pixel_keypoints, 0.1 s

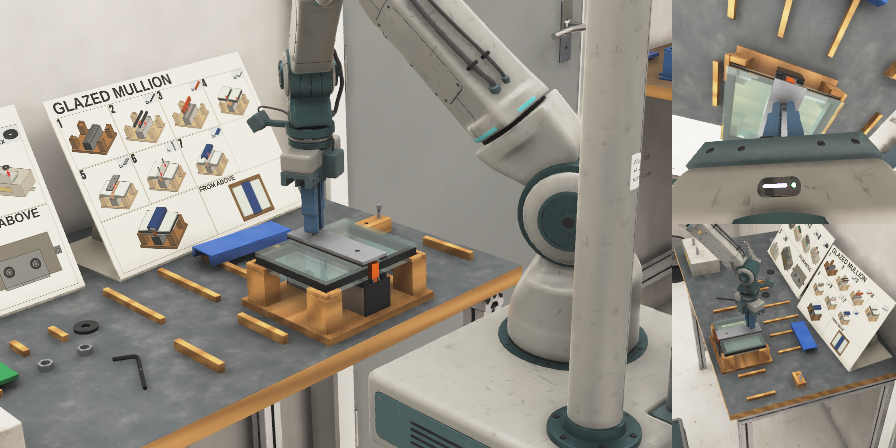R -32 -2 1637, 3 93 37, 40 -35 85, 8. Base. Camera 1558, -3 -93 -36

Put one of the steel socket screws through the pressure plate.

R474381501472501504483496496 B500500500
